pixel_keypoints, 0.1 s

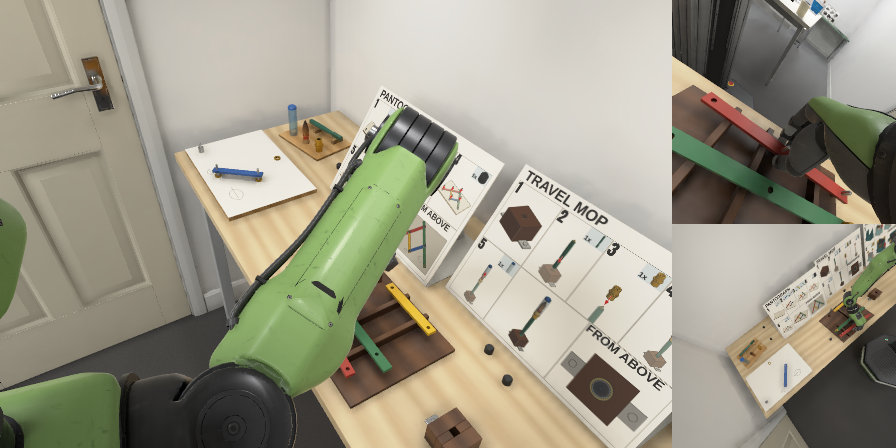R -31 185 908, 0 77 64, -87 32 -39, 13, tips 16 33 124, 21 61 125, 4 61 125, -13 59 122. Base. Camera 755, 0 -77 -64

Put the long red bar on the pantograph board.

R481576500488639497478645502t499509497i500493498m500497499r500498499 B500500500
